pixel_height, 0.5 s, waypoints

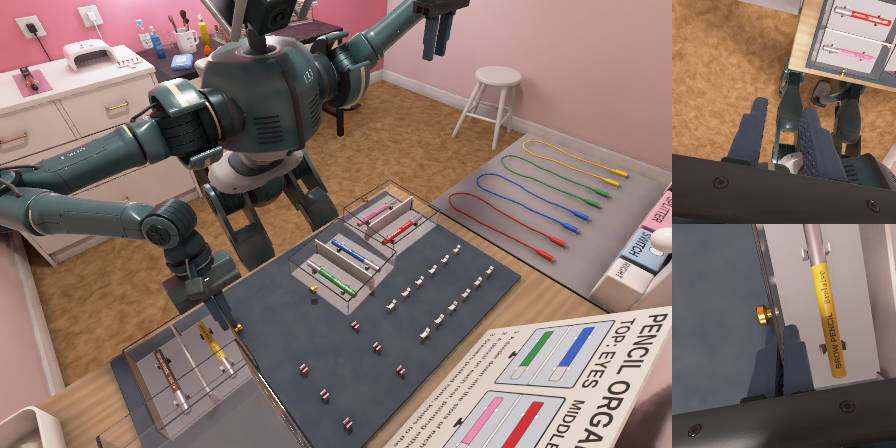R -216 554 321, 23 94 -25, -75 1 -66, 3. L 192 244 741, 0 100 0, -76 0 -65, 28. Base. Camera 599, -2 70 71, 100 3 0

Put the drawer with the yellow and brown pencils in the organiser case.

R210295111499495501497 L433050355 B500500500
